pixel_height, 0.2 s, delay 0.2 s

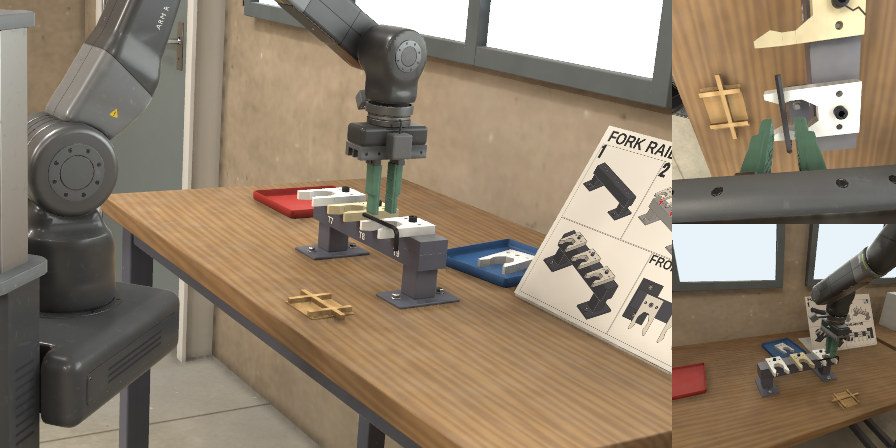R 93 385 1609, 0 100 0, 89 0 46, 20. Base. Camera 529, 2 25 97, 100 -6 0

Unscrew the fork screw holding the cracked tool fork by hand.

R381203144500516500500
